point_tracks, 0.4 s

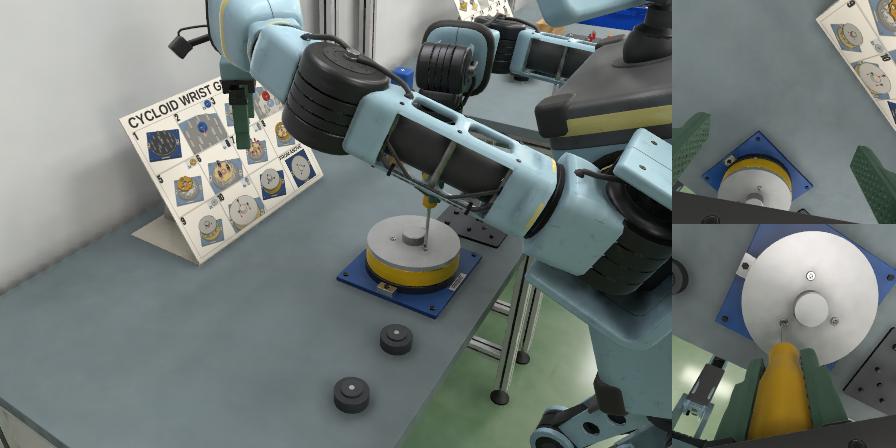R 159 -56 1003, 0 84 55, -16 -54 83, 27. L -144 -157 958, 1 84 55, -7 -54 84, 110. Base. Camera 688, 0 -84 -54
0: (437.2, 122.2, 0.938)
1: (434.6, 196.3, 0.984)
2: (426.3, 182.4, 1.023)
10: (237.5, 48.8, 0.892)
11: (246.9, 108.3, 1.012)
12: (242.0, 141.6, 0.904)
base: (0.000, 0.000, 0.000)

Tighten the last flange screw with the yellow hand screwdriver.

0: (436.9, 125.6, 0.939)
1: (428.7, 195.1, 0.997)
2: (431.8, 189.4, 1.013)
10: (237.1, 48.6, 0.892)
11: (246.6, 108.1, 1.012)
12: (241.7, 141.4, 0.903)
